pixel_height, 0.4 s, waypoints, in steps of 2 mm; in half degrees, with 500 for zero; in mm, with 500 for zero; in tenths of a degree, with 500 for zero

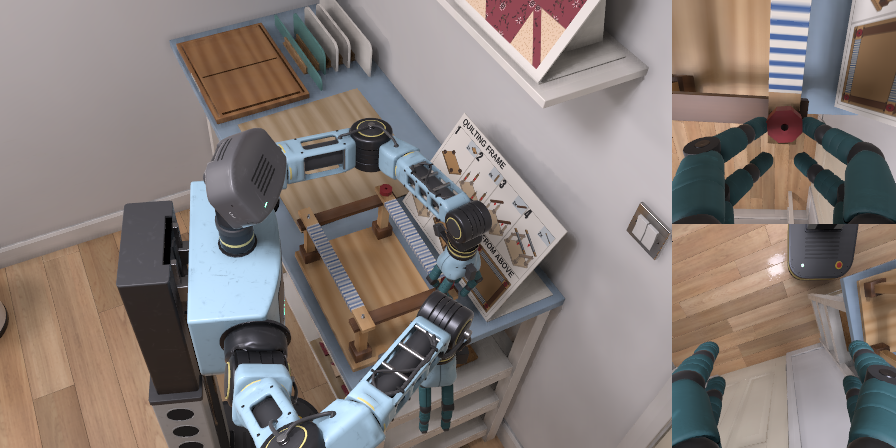R 173 1122 578, 0 100 0, -11 0 99, 112, tips 19 -66 131, 19 66 131, -19 66 131, -19 -66 131. L 266 1250 880, 0 100 0, 90 0 44, 26, tips 19 22 131, 19 -21 131, -19 -18 130, -19 18 130. Base. Camera 2259, 1 76 65, 100 -1 0

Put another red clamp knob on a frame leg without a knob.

R426387569500500500500 L442287505500624500484t500490497i500514496m500509497r500491497 B500500500
